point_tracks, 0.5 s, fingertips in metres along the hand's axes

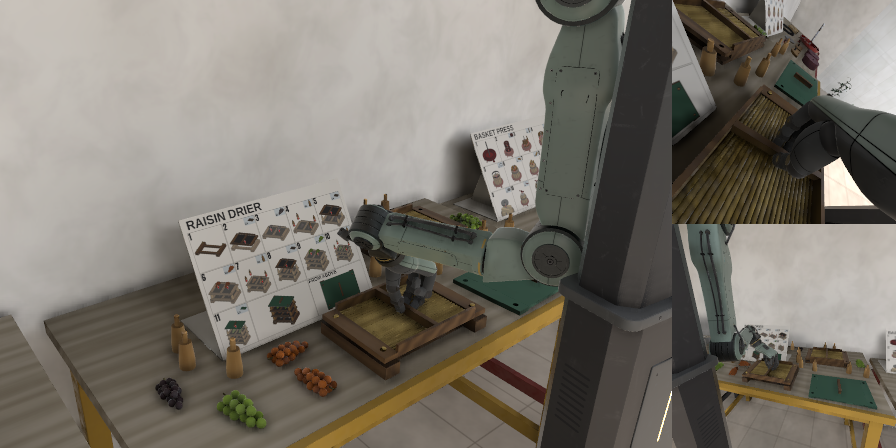R 153 174 1359, 0 90 43, 80 -26 54, 7, tips 20 42 148, 31 67 150, 9 68 149, -14 52 67. Base. Camera 782, 1 -91 -41
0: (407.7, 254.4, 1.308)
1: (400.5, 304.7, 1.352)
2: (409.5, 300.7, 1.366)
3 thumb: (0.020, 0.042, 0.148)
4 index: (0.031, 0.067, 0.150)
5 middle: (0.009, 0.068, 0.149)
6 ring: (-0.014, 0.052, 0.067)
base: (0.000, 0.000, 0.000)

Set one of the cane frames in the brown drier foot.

0: (407.5, 258.0, 1.311)
1: (401.5, 307.5, 1.357)
2: (408.2, 304.5, 1.368)
3 thumb: (0.022, 0.054, 0.145)
4 index: (0.029, 0.058, 0.147)
5 middle: (0.008, 0.063, 0.147)
